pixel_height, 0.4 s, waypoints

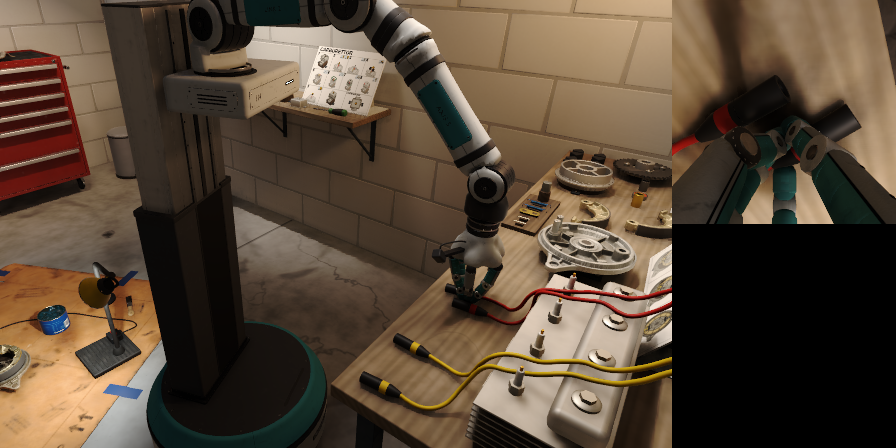R 287 566 754, 0 100 0, 46 0 89, 25, tips 0 -4 146, 10 -4 152, 17 25 146, -15 22 146, -10 -2 151. Base. Camera 586, 1 48 88, 100 -2 0

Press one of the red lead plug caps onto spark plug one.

R469291023500500499482t500529476i451517453m478466474r522468472l540511456 B500500500
